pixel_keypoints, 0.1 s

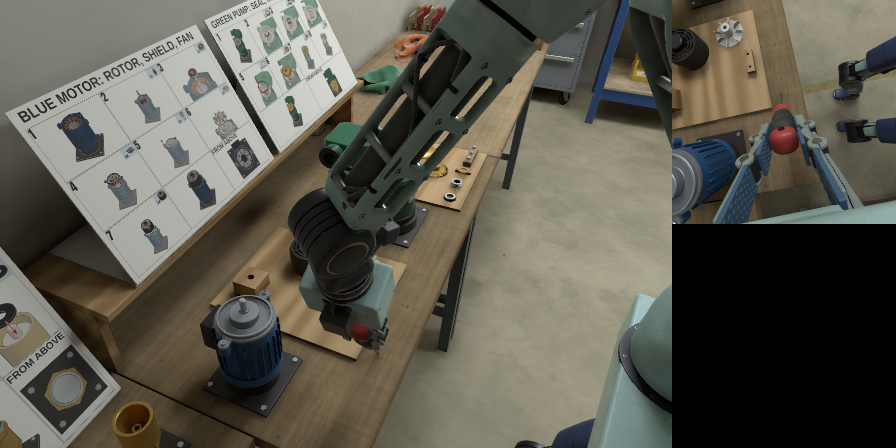R 37 152 741, 15 51 84, 92 24 -31, 31. Camera 719, -1 -79 -61

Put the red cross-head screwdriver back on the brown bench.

R503671484511700485524708498
